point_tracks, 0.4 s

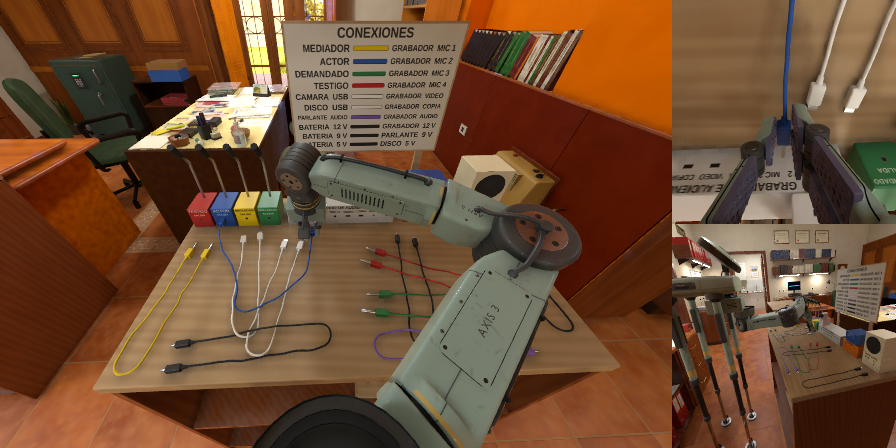R -65 18 651, 0 49 87, -100 -2 1, 14. Base. Head 0 41. Camera 504, 0 -75 -66
0: (306.2, 205.3, 0.547)
1: (317.2, 230.0, 0.651)
2: (304.6, 229.7, 0.652)
base: (0.000, 0.000, 0.000)
head: (0.001, 0.719)

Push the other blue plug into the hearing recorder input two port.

0: (302.4, 203.0, 0.564)
1: (311.8, 227.2, 0.669)
2: (301.3, 227.5, 0.668)
